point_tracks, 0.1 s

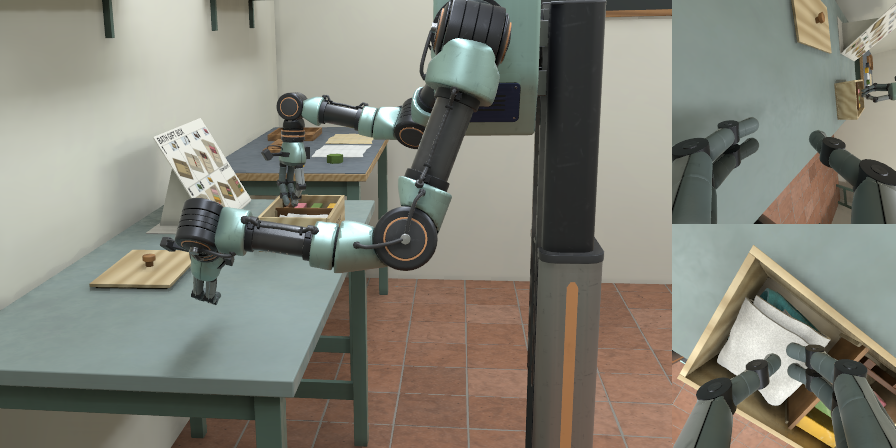R -110 -63 2126, -2 98 19, -51 -17 84, 5, tips 0 -12 145, 12 10 147, -12 11 147. L -217 94 1518, -3 39 92, 27 -88 38, 50, tips 0 34 146, 12 -33 147, -12 -33 147. Base. Camera 563, -2 -97 -24
0: (291.9, 151.1, 2.103)
1: (294.0, 199.0, 2.115)
2: (289.3, 197.6, 2.136)
3: (0.000, -0.012, 0.145)
4: (0.012, 0.010, 0.147)
5: (-0.012, 0.011, 0.147)
10: (208.0, 251.4, 1.407)
11: (221.5, 257.5, 1.531)
12: (208.9, 292.6, 1.505)
13: (0.000, 0.034, 0.146)
14: (0.012, -0.033, 0.147)
15: (-0.012, -0.033, 0.147)
base: (0.000, 0.000, 0.000)

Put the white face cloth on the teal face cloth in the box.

0: (291.1, 150.0, 2.104)
1: (294.5, 197.9, 2.117)
2: (287.3, 196.3, 2.139)
3: (0.000, -0.015, 0.145)
4: (0.012, 0.013, 0.146)
5: (-0.012, 0.014, 0.147)
10: (208.0, 251.4, 1.408)
11: (221.5, 257.5, 1.531)
12: (208.9, 292.6, 1.505)
13: (0.000, 0.035, 0.146)
14: (0.012, -0.032, 0.147)
